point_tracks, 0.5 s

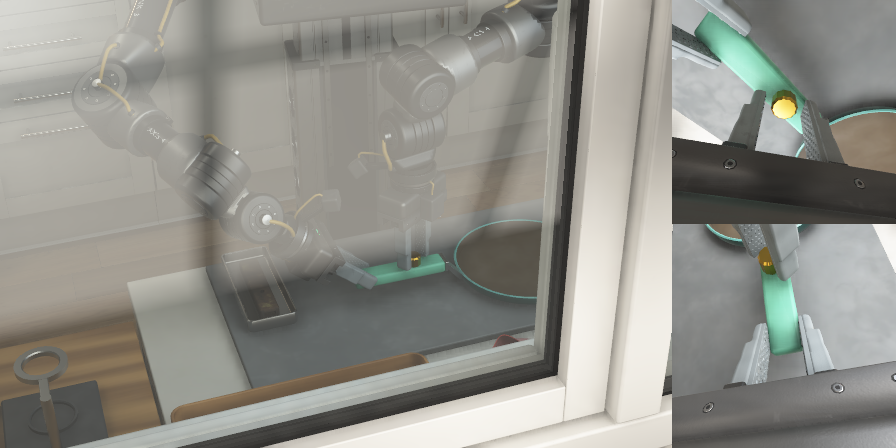R 40 73 1659, 76 40 51, 29 50 -82, 29. L 115 45 1668, 5 85 52, 61 -43 66, 36. Camera 1003, -4 -85 -53
0: (299.5, 240.5, 1.597)
1: (357.1, 263.9, 1.679)
2: (367.4, 281.4, 1.639)
10: (411.3, 182.8, 1.606)
11: (422.7, 244.8, 1.686)
12: (401.4, 261.7, 1.649)

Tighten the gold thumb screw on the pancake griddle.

0: (299.3, 240.4, 1.597)
1: (360.1, 268.7, 1.667)
2: (364.3, 275.9, 1.651)
10: (411.1, 183.0, 1.606)
11: (420.9, 246.4, 1.683)
12: (402.9, 260.6, 1.652)
